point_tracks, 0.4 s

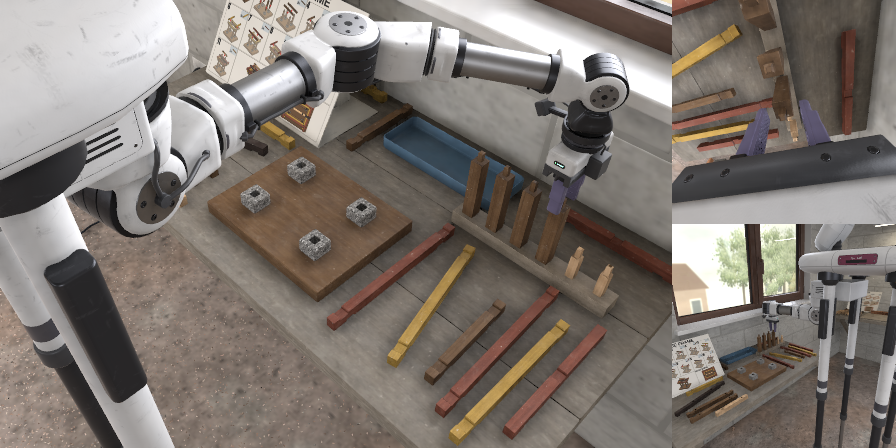R 373 -41 1083, 1 70 72, 72 -50 48, 40. Base. Camera 925, -1 -70 -72
0: (581.4, 140.1, 0.997)
1: (552.2, 206.6, 1.068)
2: (572.4, 189.1, 1.097)
base: (0.000, 0.000, 0.000)

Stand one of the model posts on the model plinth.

0: (572.9, 164.6, 1.031)
1: (545.3, 227.5, 1.103)
2: (565.1, 210.1, 1.131)
